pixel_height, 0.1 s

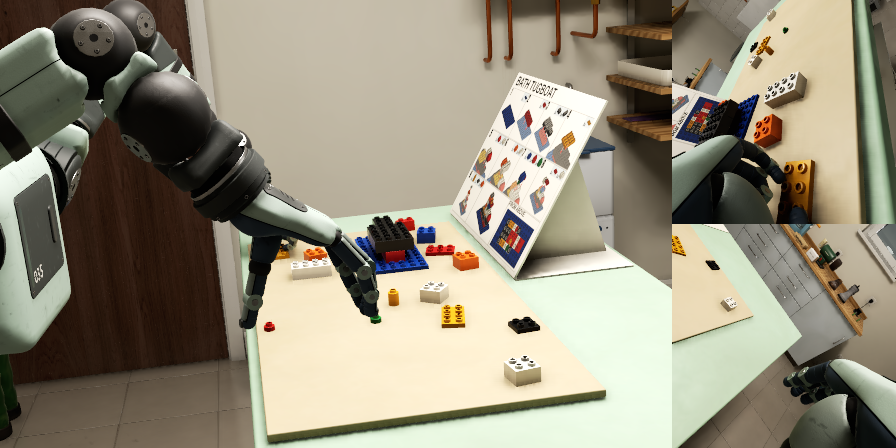R -49 276 737, 0 100 0, 97 0 23, 81, tips 13 -10 103, 18 89 104, 3 89 105, -11 90 102. L -140 470 1551, 0 100 0, -80 0 59, 16, tips 14 -19 91, 14 -58 92, 6 -37 58, -8 -34 52. Base. Camera 490, -2 27 96, 100 8 0

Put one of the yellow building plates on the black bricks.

R305307213500500500500 L277242034500500500485t501488496i502512495m500500498r500500498 B500500500
